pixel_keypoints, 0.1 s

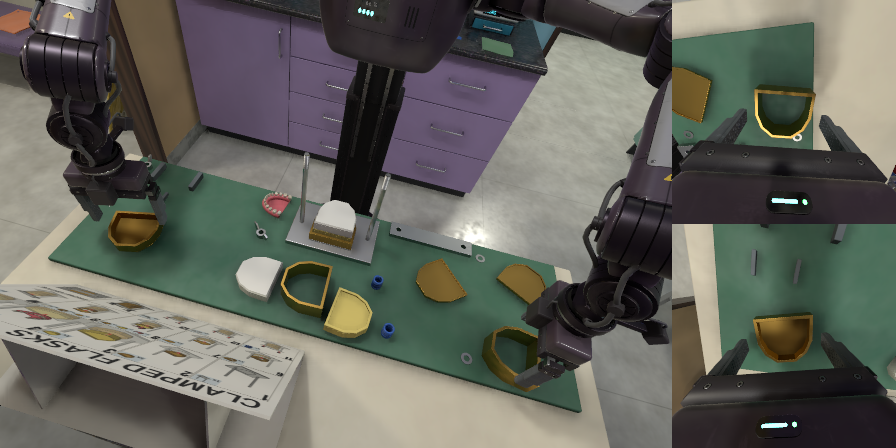R -386 -16 654, -12 62 77, 99 6 11, 105. L 314 201 575, -12 62 77, -41 68 -61, 105. Base. Camera 1466, 12 -62 -77

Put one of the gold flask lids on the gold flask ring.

R269414500 L730643525682740523688639520 B500500500
